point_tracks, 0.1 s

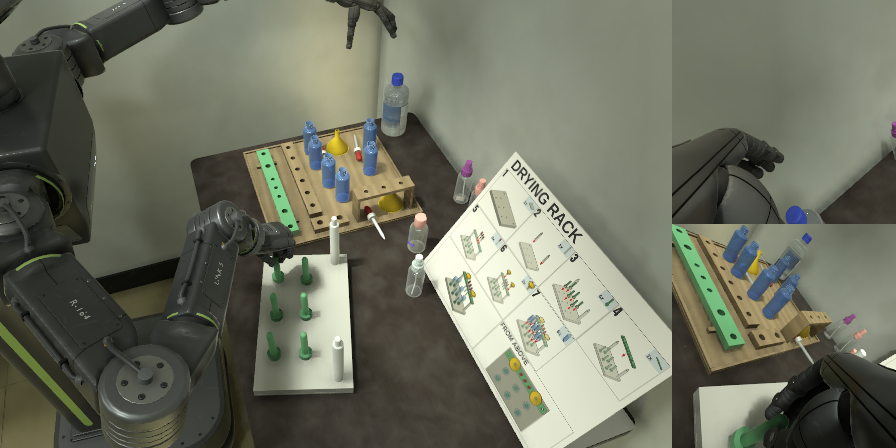R -113 65 987, 5 67 74, 71 -54 44, 4, tips 12 30 105, 21 47 106, 6 47 105, -8 36 47, -18 35 43. L 77 -405 1155, 21 81 55, -97 24 2, 81, tips 13 10 103, 18 -89 104, 3 -90 105, -11 -90 102, -24 -88 86. Base. Camera 875, -1 -67 -75
0: (265.0, 213.9, 0.898)
1: (269.4, 261.2, 0.982)
2: (279.2, 253.9, 0.993)
3: (0.012, 0.030, 0.105)
4: (0.021, 0.047, 0.106)
5: (0.006, 0.047, 0.105)
6: (-0.008, 0.036, 0.047)
7: (-0.018, 0.035, 0.043)
10: (359.7, -20.2, 1.089)
11: (347.6, 43.6, 1.156)
12: (392.3, 32.2, 1.154)
13: (0.013, 0.010, 0.103)
14: (0.018, -0.089, 0.104)
15: (0.003, -0.090, 0.105)
16: (-0.011, -0.090, 0.102)
17: (-0.024, -0.088, 0.086)
base: (0.000, 0.000, 0.000)

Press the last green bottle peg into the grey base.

0: (265.4, 215.2, 0.901)
1: (270.5, 261.6, 0.986)
2: (278.7, 255.5, 0.994)
3: (0.013, 0.038, 0.102)
4: (0.019, 0.040, 0.103)
5: (0.005, 0.043, 0.104)
6: (-0.008, 0.036, 0.046)
10: (359.7, -20.3, 1.089)
11: (347.6, 43.6, 1.156)
12: (392.3, 32.2, 1.154)
